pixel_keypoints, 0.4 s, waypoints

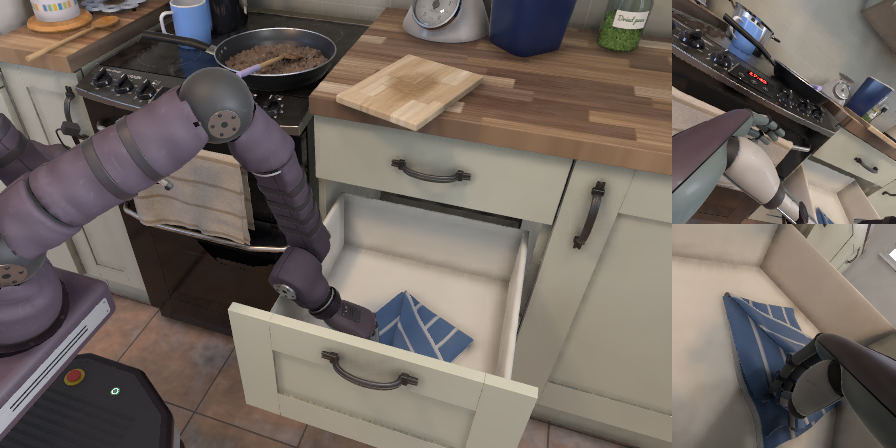R 37 258 1104, 1 77 63, 100 4 -6, 0, tips 15 41 139, 22 42 140, 4 47 141, -13 43 136, -28 45 121. L -303 -114 1033, 94 30 16, -8 64 -76, 114, tips 15 24 137, 21 -109 141, 4 -109 140, -13 -110 136, -28 -111 118. Camera 1391, 0 -77 -64

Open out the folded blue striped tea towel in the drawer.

R520617491t504529486i496484491m501489494r500500500l500500500 L280380500
